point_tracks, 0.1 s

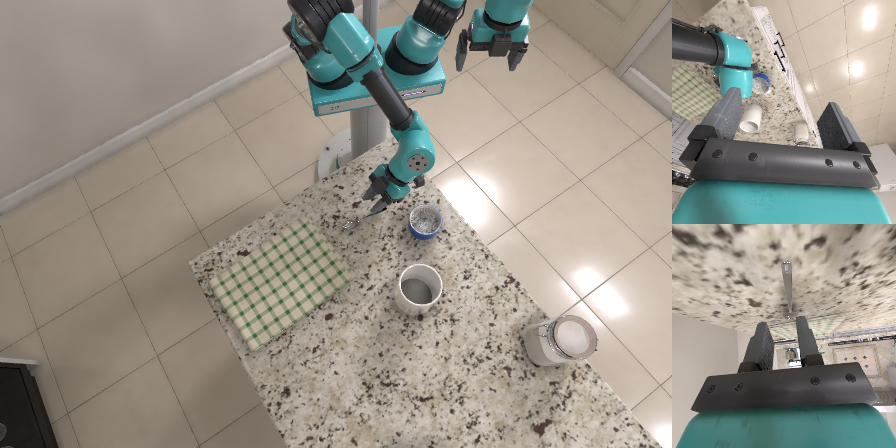R 101 -60 1108, -49 59 64, 51 79 -34, 30. L 304 -332 830, 6 37 93, 100 2 -7, 94. Camera 1072, -6 -37 -93
0: (398.7, 171.3, 1.031)
1: (367.5, 193.8, 1.116)
2: (377.5, 208.2, 1.099)
10: (504.5, 8.3, 0.719)
11: (513.9, 58.8, 0.826)
12: (456.4, 59.3, 0.834)

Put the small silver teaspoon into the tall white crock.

0: (399.2, 177.3, 1.047)
1: (368.5, 199.2, 1.132)
2: (378.5, 213.4, 1.115)
10: (504.5, 8.3, 0.719)
11: (513.9, 58.8, 0.826)
12: (456.5, 59.3, 0.834)
